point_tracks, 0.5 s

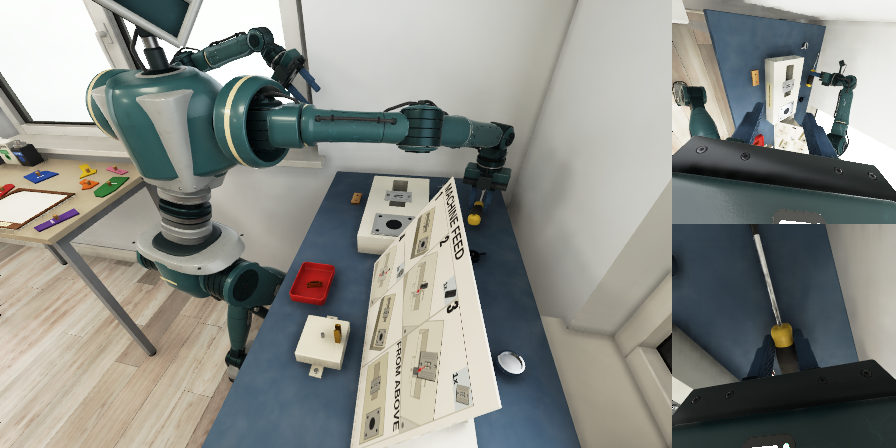R 417 -53 893, 4 81 58, 87 25 -42, 27. L -78 -391 927, 68 71 16, 58 -40 -71, 55. Base. Camera 577, -7 -78 -62
0: (487.7, 167.1, 0.824)
1: (469.0, 203.1, 0.903)
2: (486.3, 206.8, 0.883)
10: (281.0, 62.7, 0.908)
11: (315.8, 85.3, 0.900)
12: (302.9, 102.6, 0.954)
base: (0.000, 0.000, 0.000)

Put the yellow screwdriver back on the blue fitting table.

0: (485.9, 173.6, 0.834)
1: (472.5, 209.6, 0.908)
2: (479.7, 211.2, 0.900)
10: (281.0, 62.7, 0.908)
11: (315.7, 85.3, 0.900)
12: (302.9, 102.5, 0.954)
